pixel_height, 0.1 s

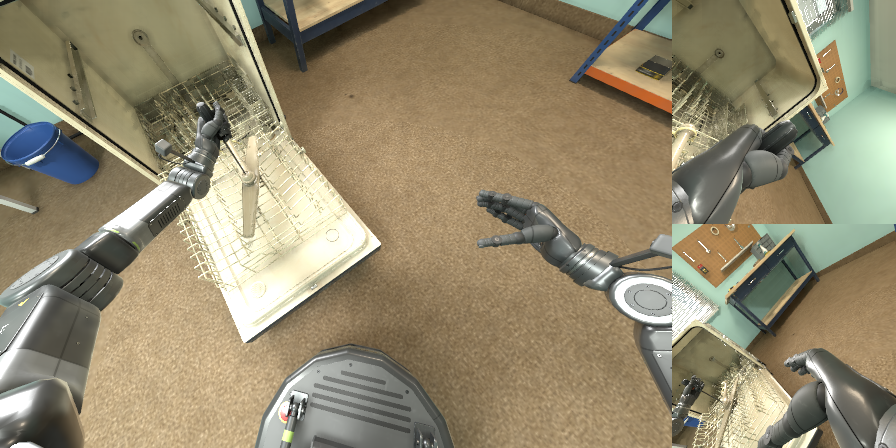R 248 425 192, -93 24 28, 32 15 94, 96, tips 15 -12 123, 21 106 124, 4 106 125, -13 107 122, -28 104 102. L -321 397 523, 82 -6 57, 57 9 -81, 0, tips 37 -77 93, 20 -41 68, 4 -38 67, -7 -36 58, -28 -32 56. Camera 801, -10 91 41, 99 11 0

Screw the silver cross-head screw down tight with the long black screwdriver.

R484217375500500500500t500500500i500500500m500500500r500500500l500500500 L235118398500530500500t496494494i500500492m500498495r498498495l500500500
